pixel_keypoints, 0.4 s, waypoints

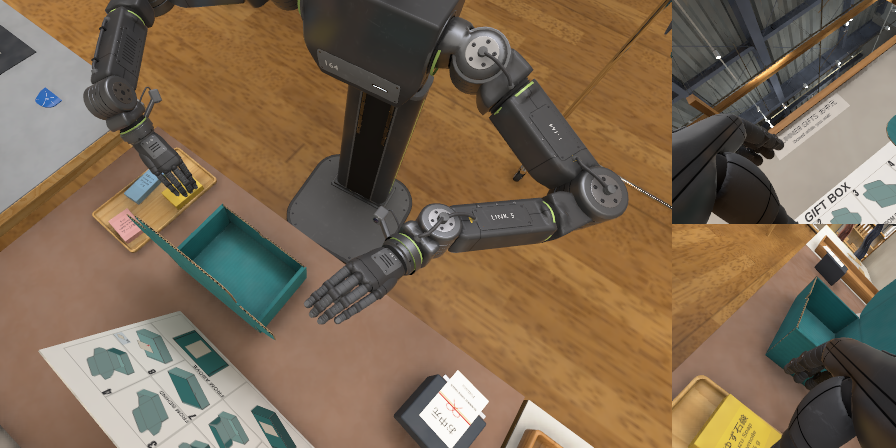R -357 -113 881, -6 42 91, 75 62 -24, 81, tips 13 -10 103, 18 89 104, 3 90 105, -11 90 102, -24 88 86. L -13 111 558, -72 67 19, 34 10 93, 81, tips 13 10 103, 18 -89 104, 3 -90 105, -10 -90 102, -24 -88 86. Base. Camera 861, 6 -42 -91

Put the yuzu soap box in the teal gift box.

R329393555334420548359455549t500506501i500493501m500493500r500493500l500495503 L552531500t500500500i500500500m500500500r500500500l500500500 B500499500
